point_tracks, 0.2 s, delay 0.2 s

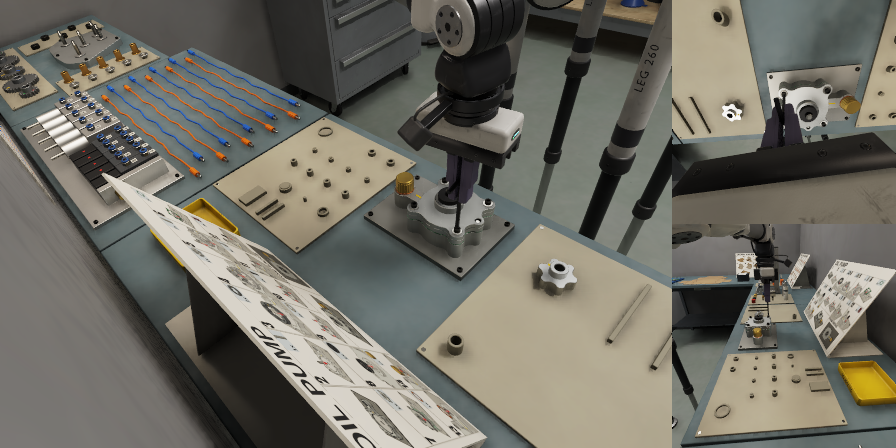R 164 -44 574, 13 69 71, -77 -38 51, 4. Base. Camera 527, -13 -69 -71
0: (467.3, 109.5, 0.488)
1: (468.1, 192.7, 0.567)
2: (451.2, 186.3, 0.580)
base: (0.000, 0.000, 0.000)

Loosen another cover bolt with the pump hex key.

0: (466.9, 111.6, 0.491)
1: (466.2, 193.4, 0.571)
2: (452.4, 188.2, 0.582)
